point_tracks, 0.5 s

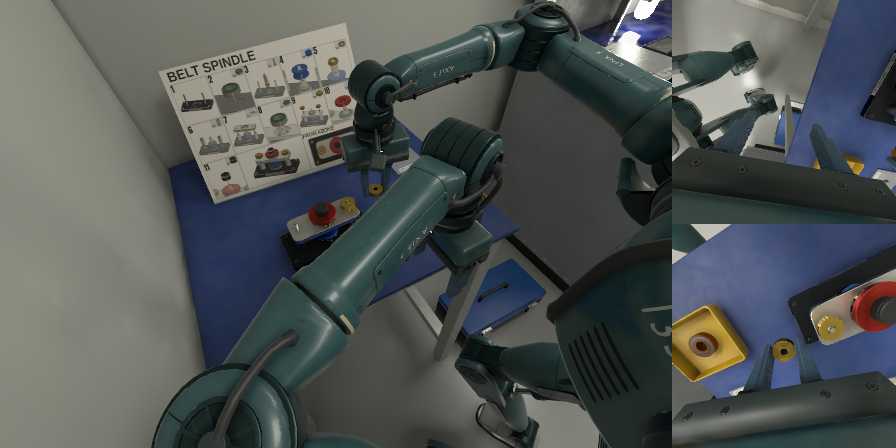R 78 -71 644, 10 64 76, -97 23 -6, 29. L 147 64 482, 12 63 77, -44 -66 61, 74. Base. Camera 545, -11 -63 -77
0: (373.5, 136.0, 0.552)
1: (386.1, 184.2, 0.645)
2: (362.4, 189.7, 0.642)
10: (446.1, 213.0, 0.391)
11: (415.8, 244.0, 0.511)
12: (455.3, 291.1, 0.454)
base: (0.000, 0.000, 0.000)

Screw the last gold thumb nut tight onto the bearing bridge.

0: (322.8, 128.8, 0.498)
1: (335.9, 182.3, 0.594)
2: (327.8, 188.9, 0.585)
10: (446.1, 213.1, 0.390)
11: (415.8, 244.0, 0.511)
12: (455.3, 291.1, 0.454)
